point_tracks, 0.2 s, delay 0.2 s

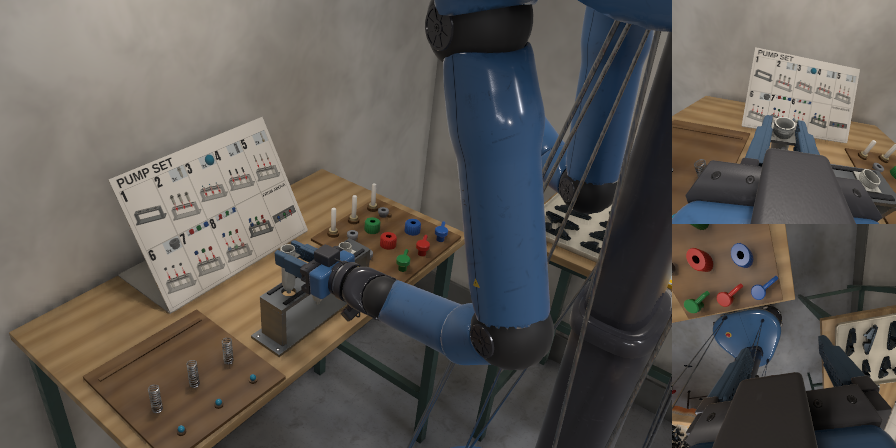R 345 -95 1476, -2 83 55, 65 -41 64, 94. L -87 56 1205, -76 -31 57, 65 -41 64, 33. Base. Camera 1710, 2 -83 -55
0: (494.0, 134.1, 1.409)
1: (472.7, 190.9, 1.439)
2: (497.7, 172.8, 1.512)
10: (337.1, 275.8, 1.136)
11: (298.1, 247.0, 1.222)
12: (278.4, 259.3, 1.188)
base: (0.000, 0.000, 0.000)

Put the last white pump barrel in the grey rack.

0: (493.9, 134.1, 1.410)
1: (472.7, 190.9, 1.439)
2: (497.7, 172.8, 1.512)
10: (337.0, 280.7, 1.142)
11: (297.1, 252.3, 1.226)
12: (279.7, 263.4, 1.196)
